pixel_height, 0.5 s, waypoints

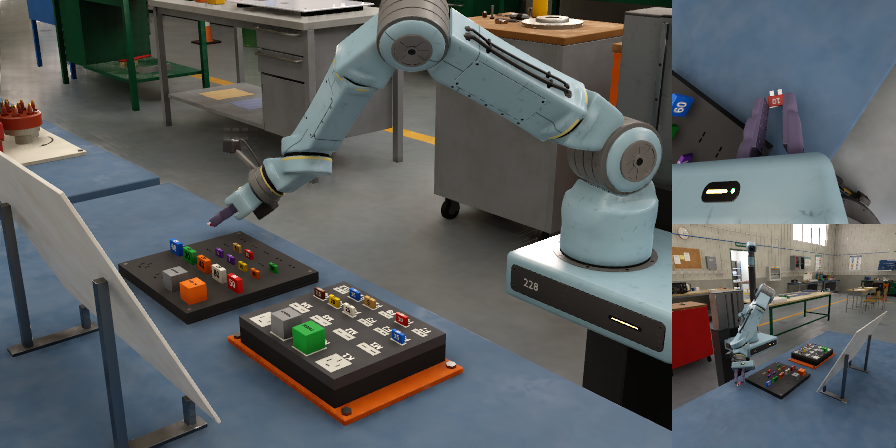R -212 504 1414, -80 58 14, 22 7 97, 18. Base. Camera 537, -1 35 94, 100 2 0

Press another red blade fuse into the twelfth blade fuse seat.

R244217060452545489482 B500500500
